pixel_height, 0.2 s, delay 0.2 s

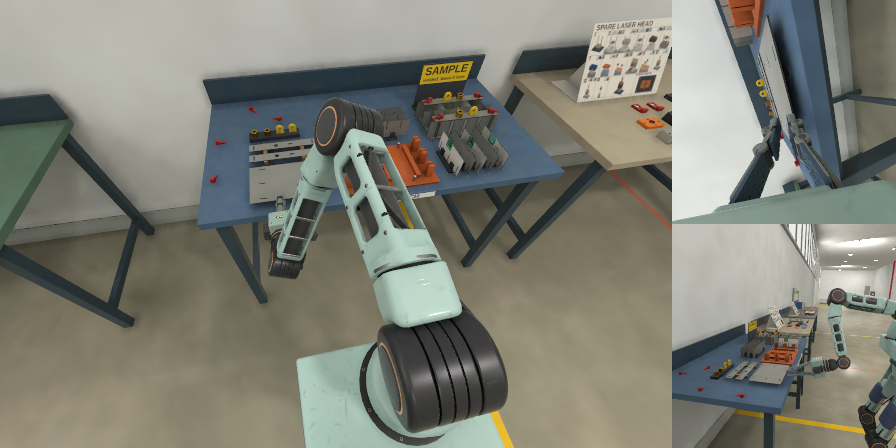R -173 683 590, -18 28 94, 5 96 -27, 14. Base. Camera 729, 0 81 59, 100 0 0

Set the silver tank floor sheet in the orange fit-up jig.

R281201025507500502500 B500500500
